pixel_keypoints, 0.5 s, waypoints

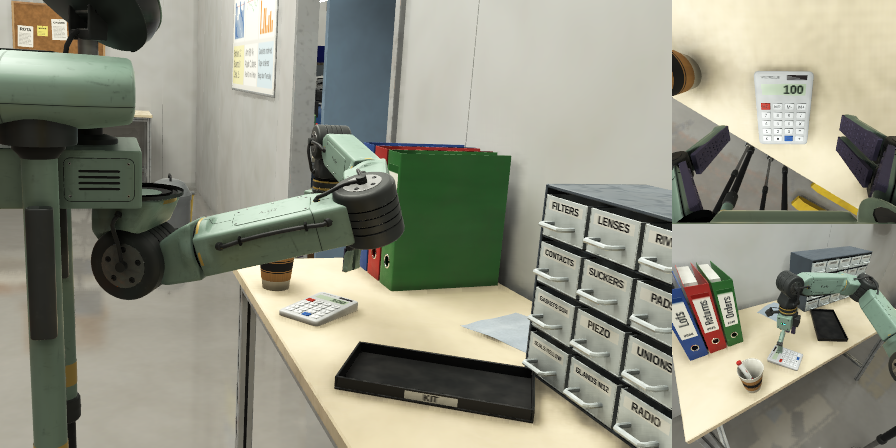R -24 80 1421, -6 98 21, 81 17 -57, 120. Camera 1324, 6 -98 -20

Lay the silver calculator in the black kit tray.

R485542511457614511510639511
